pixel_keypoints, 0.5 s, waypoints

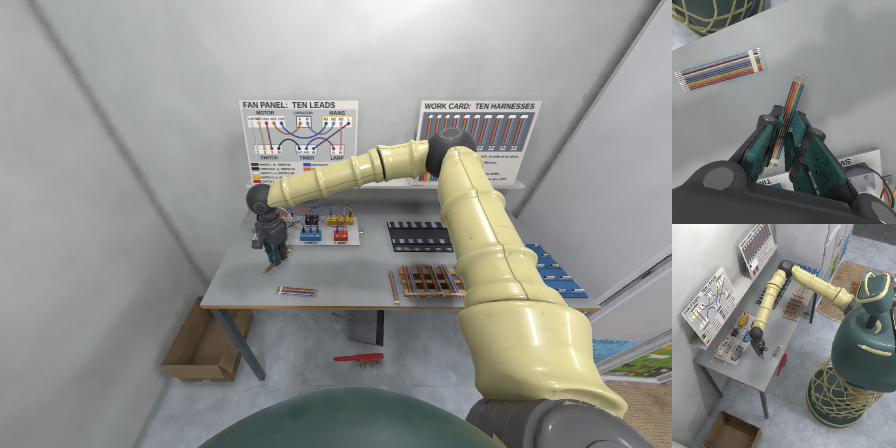R -197 110 760, 1 77 64, -81 -37 45, 13. Base. Head -18 40. Camera 638, 0 -77 -64

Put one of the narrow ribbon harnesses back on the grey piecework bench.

R435521544443560543438556536 B500500500
